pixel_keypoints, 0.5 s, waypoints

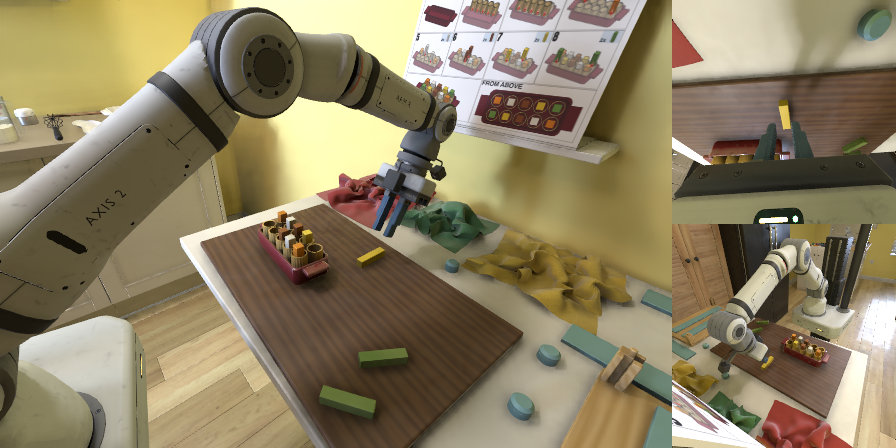R 97 8 629, -37 90 22, 61 41 -68, 21. Camera 404, 1 -86 -51

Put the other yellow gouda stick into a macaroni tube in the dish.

R574433522540507511555520511
